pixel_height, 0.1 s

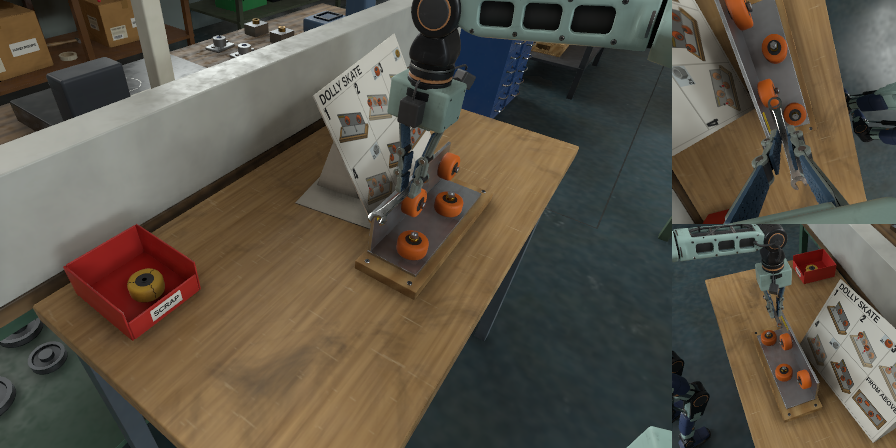R 146 434 625, -1 100 0, 79 1 -62, 12. Camera 615, 3 65 76, 100 -5 0

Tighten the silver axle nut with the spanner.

R431175181499508499488
